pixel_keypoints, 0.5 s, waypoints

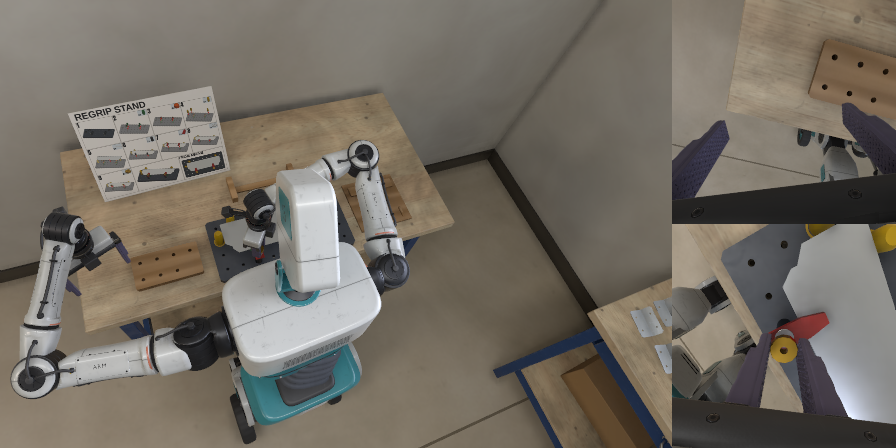R -234 74 1348, -15 48 87, 23 -83 50, 29. L -612 131 1161, -15 47 87, 70 -57 43, 128. Base. Camera 1328, 15 -48 -87

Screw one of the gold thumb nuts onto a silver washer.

R422508502420544504424527500 L251545500 B500500500
